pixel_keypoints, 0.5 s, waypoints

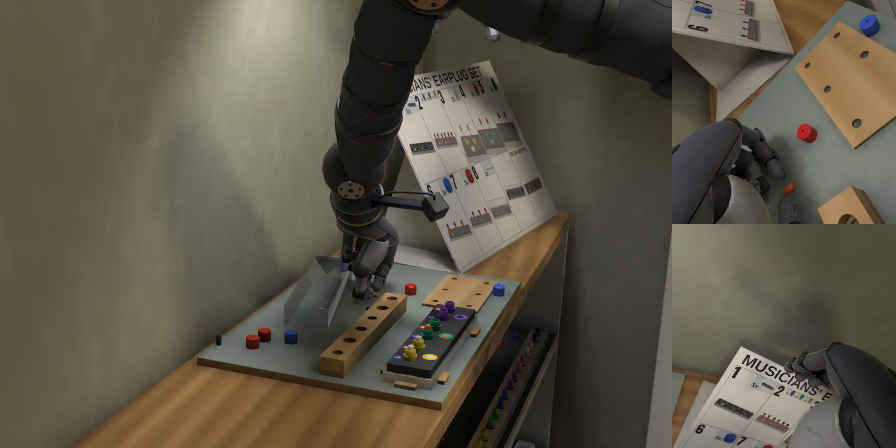R 171 -271 1384, -3 96 27, -74 -20 65, 96, tips 15 -12 123, 21 106 124, 4 106 125, -13 107 122, -28 104 102. L 43 96 1305, -15 94 31, -37 24 -90, 8, tips 18 -31 106, 18 -63 108, 6 -44 74, -10 -40 66, -21 -39 60. Camera 446, 3 -96 -27

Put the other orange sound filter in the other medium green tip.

R626109500 L547483500528615502534606499t500495500i500505500m500500500r500500500l500500500
